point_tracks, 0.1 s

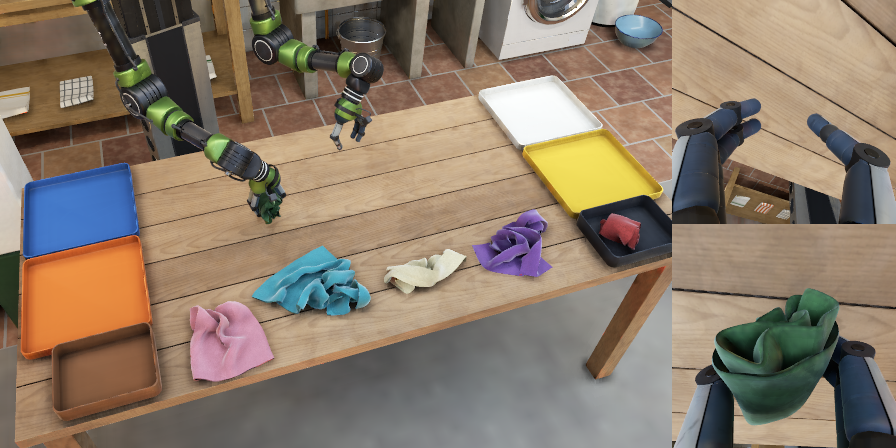R -196 -44 1813, 1 67 74, -89 35 -31, 16, tips 0 -16 145, 12 17 146, -12 17 146. L 36 -254 1900, 1 67 74, -74 50 -45, 47, tips 0 33 146, 12 -32 147, -12 -31 147. Base. Camera 1393, 0 -67 -74
0: (263.4, 177.7, 1.725)
1: (272.8, 205.6, 1.819)
2: (261.5, 209.8, 1.808)
3: (0.000, -0.016, 0.145)
4: (0.012, 0.017, 0.146)
5: (-0.012, 0.017, 0.146)
10: (347.3, 107.3, 1.811)
11: (338.7, 144.3, 1.885)
12: (355.0, 134.6, 1.915)
13: (0.000, 0.033, 0.146)
14: (0.012, -0.032, 0.147)
15: (-0.012, -0.031, 0.147)
base: (0.000, 0.000, 0.000)

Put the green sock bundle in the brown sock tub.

0: (263.4, 177.8, 1.724)
1: (270.5, 206.6, 1.817)
2: (263.9, 209.0, 1.810)
3: (0.000, -0.011, 0.143)
4: (0.012, 0.013, 0.144)
5: (-0.012, 0.012, 0.145)
10: (347.3, 107.4, 1.811)
11: (338.7, 144.4, 1.885)
12: (355.1, 134.6, 1.915)
13: (0.000, 0.033, 0.145)
base: (0.003, -0.004, 0.005)
